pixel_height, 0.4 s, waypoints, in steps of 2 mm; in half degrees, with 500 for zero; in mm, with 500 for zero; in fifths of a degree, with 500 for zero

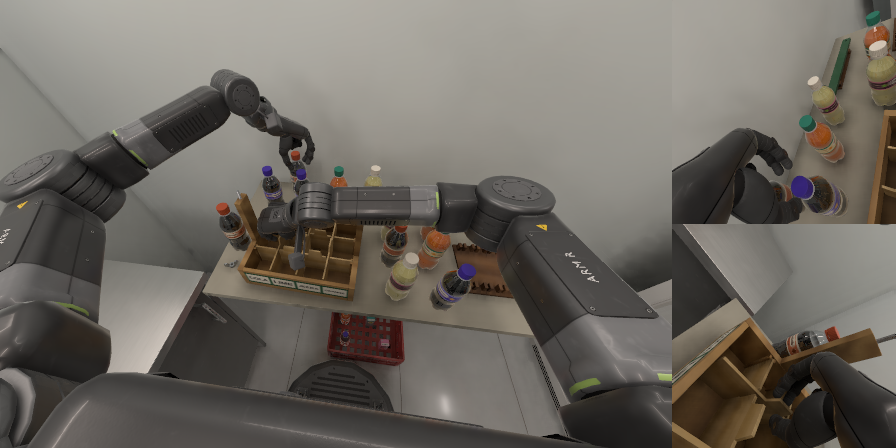R -145 474 354, -3 94 34, -99 -8 15, 17, tips 15 31 124, 24 63 125, 6 62 125, -10 41 61, -22 40 54. L -102 363 523, 0 100 1, -77 1 -64, 34, tips 15 -22 124, 23 -71 125, 7 -71 125, -10 -40 66, -21 -39 60. Head 7 50. Camera 1483, 0 77 64, 100 0 0

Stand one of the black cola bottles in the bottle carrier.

R284226530499500499517t500492500i500509500m500509500r500500505l500499505 L299171545500500500492t501496500i500502500m499502500r500500500l500500500
